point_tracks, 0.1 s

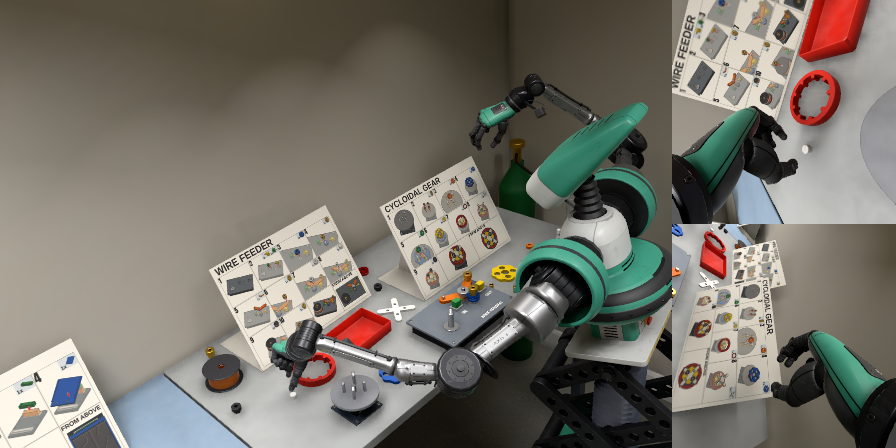R 453 -240 2076, -10 73 67, -97 7 -22, 32, tips 15 23 124, 24 70 125, 6 70 125, -10 40 66, -22 39 60. L -111 377 1670, -22 89 40, 20 45 -87, 21, tips 15 -22 124, 15 -72 125, 6 -43 74, -10 -40 66, -21 -39 59. Base. Camera 1169, -12 -87 -48
0: (495.3, 110.0, 1.995)
1: (493.0, 143.2, 2.082)
2: (477.0, 143.9, 2.070)
3: (0.015, 0.023, 0.124)
4: (0.024, 0.070, 0.125)
5: (0.006, 0.070, 0.125)
6: (-0.010, 0.040, 0.066)
7: (-0.022, 0.039, 0.060)
10: (299.0, 337.5, 1.621)
11: (290.6, 383.5, 1.652)
12: (288.1, 372.7, 1.688)
13: (0.015, -0.022, 0.124)
14: (0.015, -0.072, 0.125)
15: (0.006, -0.043, 0.074)
16: (-0.010, -0.040, 0.066)
17: (-0.021, -0.039, 0.059)
base: (0.000, 0.000, 0.000)

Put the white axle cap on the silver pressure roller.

0: (495.2, 110.0, 1.995)
1: (493.0, 143.2, 2.082)
2: (477.0, 143.9, 2.070)
3: (0.015, 0.022, 0.124)
6: (-0.010, 0.040, 0.065)
10: (299.8, 340.4, 1.626)
11: (291.5, 386.3, 1.657)
12: (289.0, 375.4, 1.693)
13: (0.015, -0.021, 0.124)
14: (0.015, -0.071, 0.125)
15: (0.006, -0.043, 0.075)
17: (-0.021, -0.040, 0.060)
